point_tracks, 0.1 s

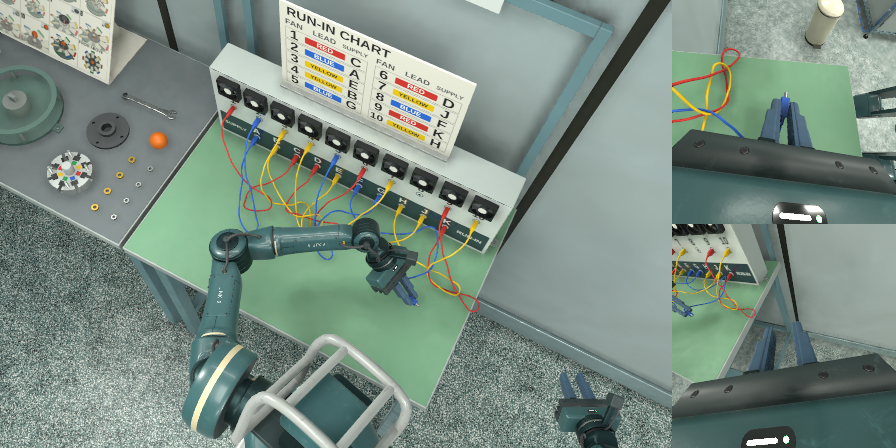R 495 327 1401, -2 -54 84, 100 3 4, 24. L 174 173 1576, 52 71 48, -62 70 -36, 11. Base. Camera 1593, 4 -43 -90
0: (590.6, 424.2, 1.300)
1: (560.9, 378.6, 1.400)
2: (581.4, 378.9, 1.402)
10: (384.3, 261.3, 1.519)
11: (405.1, 300.9, 1.571)
12: (412.6, 291.3, 1.582)
base: (0.000, 0.000, 0.000)

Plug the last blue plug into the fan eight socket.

0: (590.6, 424.3, 1.300)
1: (560.7, 378.6, 1.400)
2: (581.5, 379.0, 1.402)
10: (379.5, 257.9, 1.514)
11: (406.7, 290.4, 1.573)
12: (410.0, 283.3, 1.581)
